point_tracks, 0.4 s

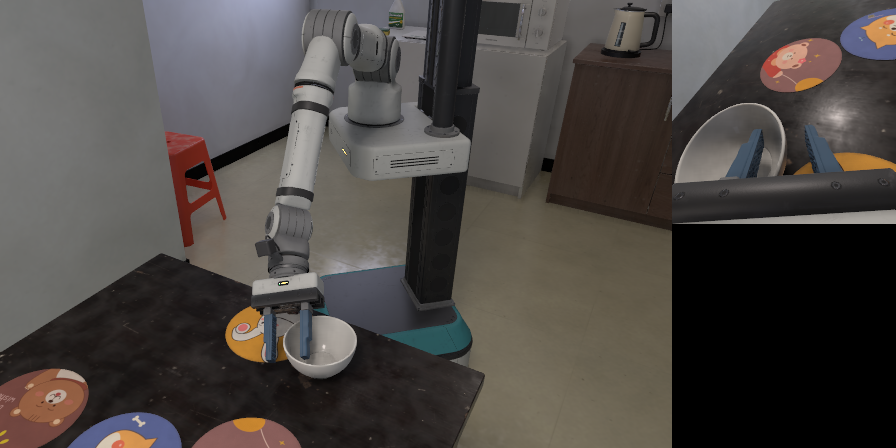R -75 200 820, 4 87 -49, -97 15 21, 45. Camera 1358, 0 -87 -49
0: (287.5, 280.0, 0.878)
1: (306.7, 349.2, 0.813)
2: (267.2, 353.5, 0.827)

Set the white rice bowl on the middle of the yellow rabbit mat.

0: (287.6, 280.2, 0.878)
1: (294.4, 350.8, 0.817)
2: (279.2, 352.4, 0.823)
